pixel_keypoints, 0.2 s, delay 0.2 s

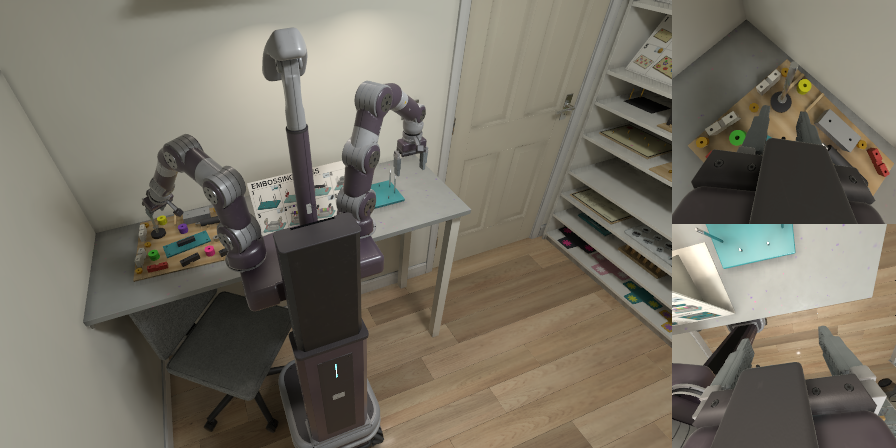R 276 -207 1523, 5 76 65, 94 -25 22, 94. L -690 -53 1553, -47 35 81, 61 -54 58, 40. Base. Camera 1094, -5 -76 -65

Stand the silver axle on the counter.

R574373500 L316453511320466510307478510 B500500500
